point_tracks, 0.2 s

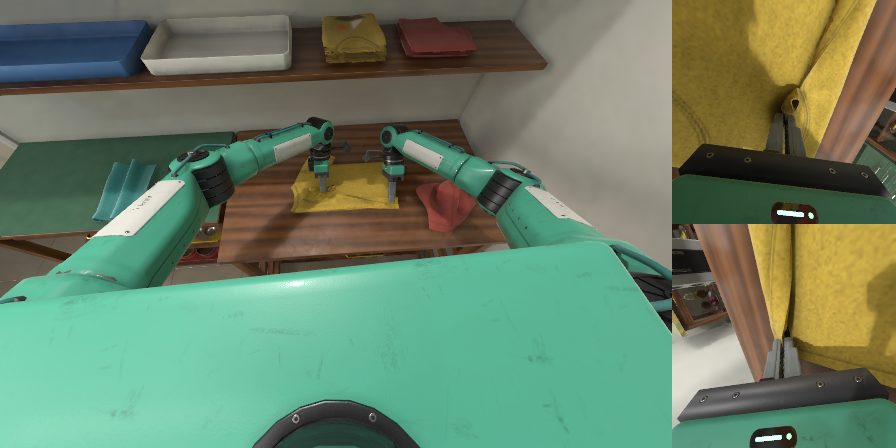R 200 -96 816, 4 91 41, -5 -40 91, 3. L -48 -137 835, 2 73 69, 6 69 -72, 4. Base. Camera 1475, 0 -45 -90
0: (392.1, 162.9, 0.767)
1: (390.9, 197.5, 0.805)
2: (389.1, 195.7, 0.827)
10: (320.0, 156.3, 0.752)
11: (322.3, 188.2, 0.826)
12: (322.1, 184.4, 0.844)
base: (0.000, 0.000, 0.000)

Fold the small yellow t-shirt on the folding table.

0: (391.8, 163.3, 0.771)
1: (391.2, 198.4, 0.801)
2: (388.3, 195.4, 0.836)
10: (320.1, 157.1, 0.753)
11: (322.4, 189.3, 0.825)
12: (322.2, 184.7, 0.847)
